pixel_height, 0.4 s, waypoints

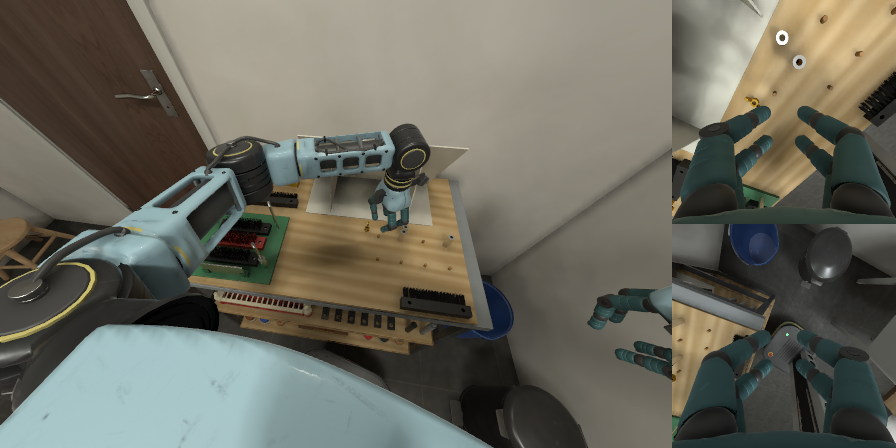R 435 376 61, 0 100 0, 25 0 -97, 26, tips 18 -21 131, 19 21 131, -19 22 131, -19 -21 131. L 131 481 357, -1 100 -2, 43 -1 -90, 27, tips 19 21 131, 19 -22 131, -19 -21 131, -19 21 131. Base. Head 23 54. Camera 609, 0 81 58, 100 0 0

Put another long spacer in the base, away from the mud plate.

R621334233500500500501t500500500i500500500m500500500r500500500 L400222105502510498499t500501500i500500500m500500500r500500500 B500500500 E500500
